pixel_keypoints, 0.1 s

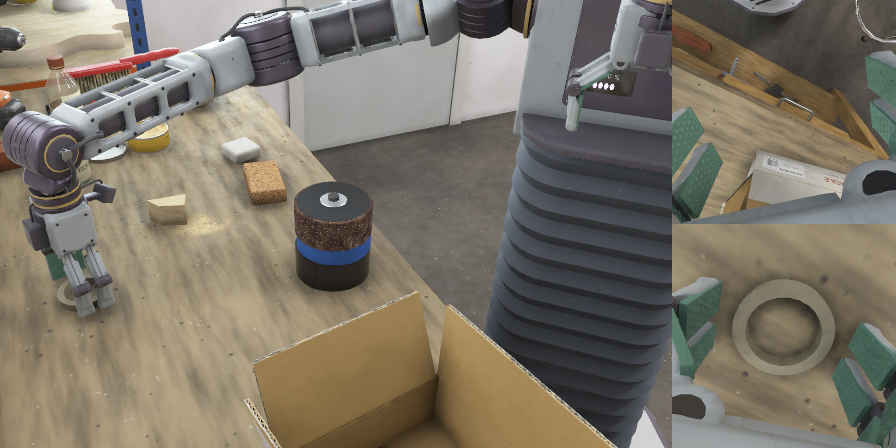R -371 91 972, -1 83 56, 63 44 -64, 94. L 340 -109 779, -1 83 56, 94 21 -29, 112. Camera 645, 1 -83 -56

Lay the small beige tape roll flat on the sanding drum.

R229491501232564501262623501 L817208500848374500730346500
